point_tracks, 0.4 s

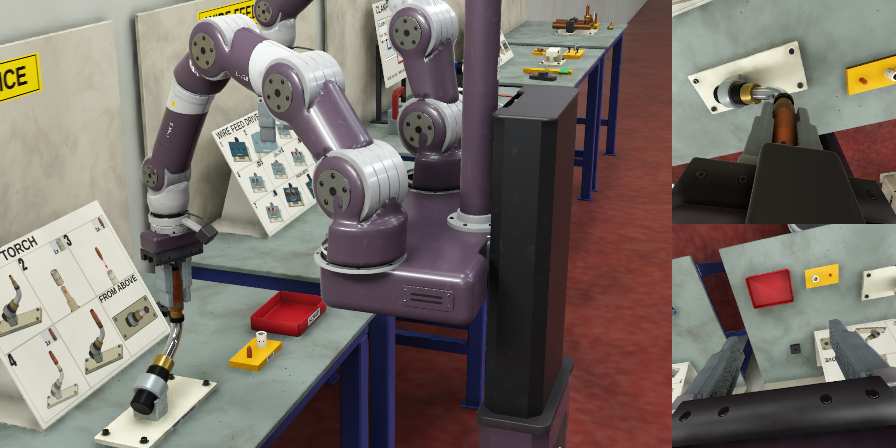R -107 -179 1963, 1 95 32, -36 30 -88, 94. L -276 124 1785, 1 95 32, 75 -22 63, 25. Base. Camera 1668, -1 -95 -32
0: (276.6, 65.0, 1.925)
1: (290.6, 121.8, 2.013)
2: (266.1, 135.1, 1.913)
10: (169.7, 229.1, 1.746)
11: (185.2, 291.7, 1.799)
12: (163.2, 298.6, 1.771)
base: (0.000, 0.000, 0.000)

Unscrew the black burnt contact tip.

0: (276.5, 65.1, 1.925)
1: (290.5, 121.9, 2.013)
2: (265.9, 135.1, 1.913)
10: (169.3, 225.6, 1.745)
11: (178.3, 290.0, 1.790)
12: (169.7, 293.6, 1.775)
